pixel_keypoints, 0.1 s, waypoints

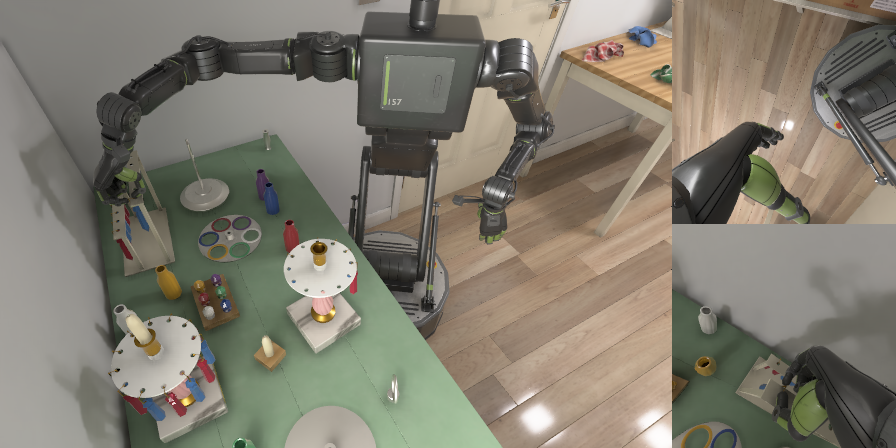R -483 -56 957, 24 59 77, -89 44 -6, 3, tips 18 33 106, 18 59 108, 7 44 68, -10 40 61, -21 40 55. L 466 -11 1283, 18 -13 98, -12 -99 -11, 96, tips 15 12 123, 21 -106 124, 4 -106 125, -13 -107 122, -28 -104 102. Base. Camera 1630, -1 -69 -73

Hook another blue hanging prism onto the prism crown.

R262409498300460498294465498t500503498i501495498m500500497r500500497l500501498 L651501500642467500645520500 B500500500
